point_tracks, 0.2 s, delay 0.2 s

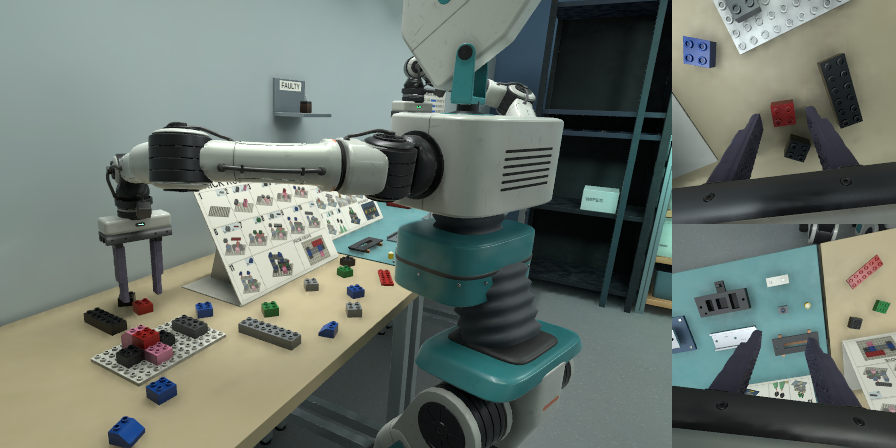R 215 -192 1331, -4 97 26, -76 14 -63, 57. L -410 142 944, -3 97 25, -73 15 -67, 56. Base. Camera 438, 4 -97 -25
0: (410.7, 117.0, 1.300)
1: (415.8, 157.8, 1.355)
2: (398.7, 159.1, 1.307)
10: (135.9, 235.9, 0.914)
11: (121.5, 295.3, 0.919)
12: (158.3, 286.1, 0.970)
base: (0.000, 0.000, 0.000)

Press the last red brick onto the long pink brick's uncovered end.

0: (410.6, 117.0, 1.300)
1: (415.8, 157.9, 1.355)
2: (398.8, 159.2, 1.307)
10: (137.0, 247.7, 0.921)
11: (132.6, 303.9, 0.939)
12: (150.0, 299.3, 0.963)
